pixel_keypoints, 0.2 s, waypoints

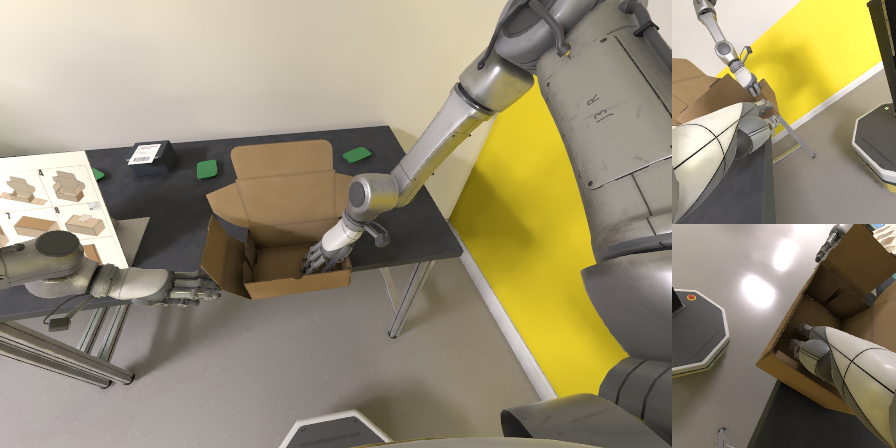R 30 106 680, 30 60 74, -95 29 15, 40, tips 30 105 101, 29 155 105, 5 166 109, -19 157 105. L -357 195 620, 26 61 75, -95 29 9, 38, tips 30 -104 101, 28 -155 105, 5 -163 112, -19 -157 105. Base. Camera 1452, 0 -67 -75

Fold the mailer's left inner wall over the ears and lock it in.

R495523505520558504504565502t500499501i500499501m500491509r499499501 L312582483341623486366612484t500500500i500500500m499494493r500500501 B500500500
